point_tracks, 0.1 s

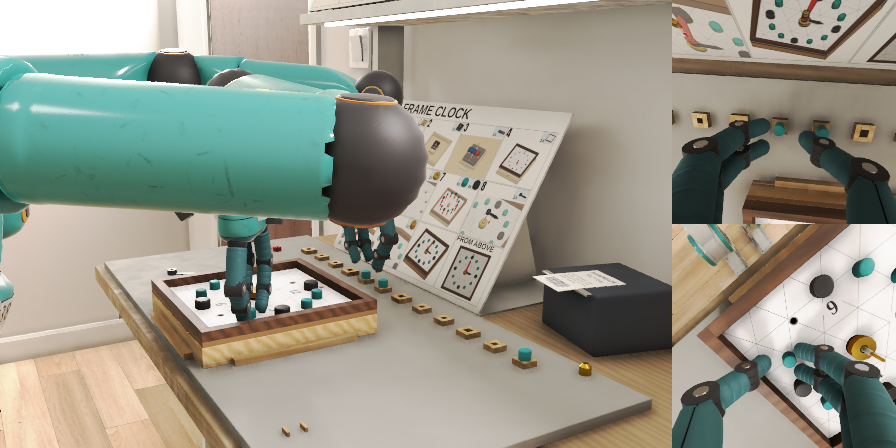R -102 95 833, 2 96 29, 13 -29 95, 21, tips 0 -21 146, 12 17 147, -12 17 147. L 50 47 1062, -3 96 27, 47 26 -85, 27, tips 0 23 146, 12 -21 147, -12 -21 146. Base. Camera 337, -1 -97 -22
0: (241.4, 205.0, 0.798)
1: (242.7, 311.5, 0.814)
2: (251.2, 297.4, 0.853)
3: (0.000, -0.021, 0.146)
4: (0.012, 0.017, 0.147)
5: (-0.012, 0.017, 0.147)
10: (372.6, 175.7, 1.029)
11: (377.0, 259.7, 1.042)
12: (360.8, 250.4, 1.082)
13: (0.000, 0.023, 0.146)
14: (0.012, -0.021, 0.147)
15: (-0.012, -0.021, 0.146)
base: (0.000, 0.000, 0.000)

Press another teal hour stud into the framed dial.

0: (240.7, 198.8, 0.792)
1: (242.5, 305.2, 0.812)
2: (250.8, 290.9, 0.849)
3: (0.000, -0.020, 0.146)
4: (0.012, 0.018, 0.147)
10: (371.6, 179.1, 1.031)
11: (375.3, 262.6, 1.045)
12: (360.5, 253.9, 1.082)
13: (0.000, 0.019, 0.145)
14: (0.012, -0.019, 0.146)
15: (-0.012, -0.019, 0.146)
